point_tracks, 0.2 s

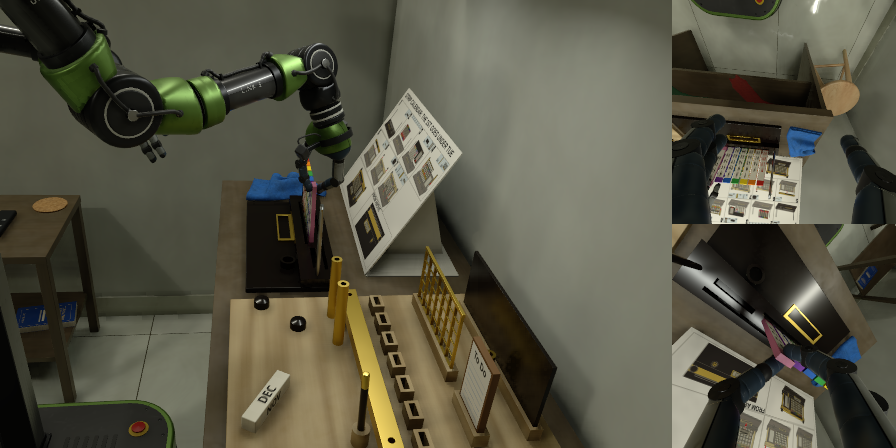R -38 -77 1116, -22 69 68, -80 -53 29, 13, tips 0 -8 145, 12 8 146, -12 38 147. L -383 -180 1239, 41 77 49, -14 -48 87, 126, tips 0 72 146, 12 -71 147, -12 -71 147. Base. Camera 1423, 7 -87 -48
0: (328.7, 134.5, 1.034)
1: (322.4, 187.9, 1.112)
2: (309.0, 179.2, 1.121)
3: (0.000, -0.008, 0.145)
4: (0.012, 0.008, 0.146)
5: (-0.012, 0.038, 0.147)
10: (126.4, 91.5, 1.179)
11: (162.7, 128.9, 1.302)
12: (154.5, 152.6, 1.176)
13: (0.000, 0.072, 0.146)
14: (0.012, -0.071, 0.147)
15: (-0.012, -0.071, 0.147)
base: (0.000, 0.000, 0.000)

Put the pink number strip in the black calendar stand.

0: (328.2, 138.3, 1.038)
1: (319.3, 189.5, 1.117)
2: (311.3, 184.3, 1.123)
3: (0.000, 0.005, 0.139)
4: (0.012, -0.013, 0.135)
5: (-0.012, 0.038, 0.146)
10: (126.4, 91.5, 1.179)
11: (162.8, 128.9, 1.302)
12: (154.5, 152.6, 1.176)
13: (0.000, 0.072, 0.145)
14: (0.012, -0.070, 0.147)
